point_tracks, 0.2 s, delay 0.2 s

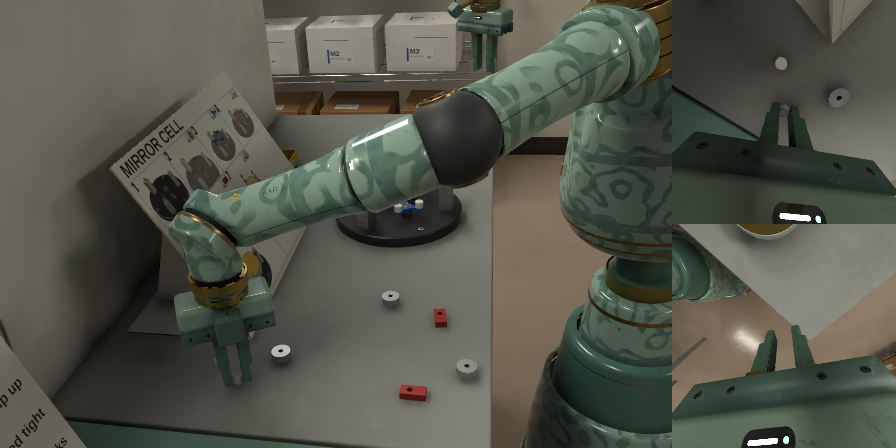R 326 -351 1494, 8 88 48, -70 -29 65, 22. L -126 188 860, 7 88 48, 96 -20 21, 13. Base. Camera 587, -8 -88 -48
0: (484.2, 7.9, 1.437)
1: (490.9, 65.1, 1.481)
2: (474.9, 62.5, 1.508)
10: (220.9, 293.2, 0.802)
11: (248.4, 368.3, 0.863)
12: (222.6, 374.7, 0.856)
base: (0.000, 0.000, 0.000)

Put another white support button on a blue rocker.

0: (484.4, 7.9, 1.437)
1: (491.0, 65.1, 1.481)
2: (475.0, 62.5, 1.508)
10: (251.0, 233.8, 0.853)
11: (270.3, 309.7, 0.912)
12: (255.7, 313.1, 0.908)
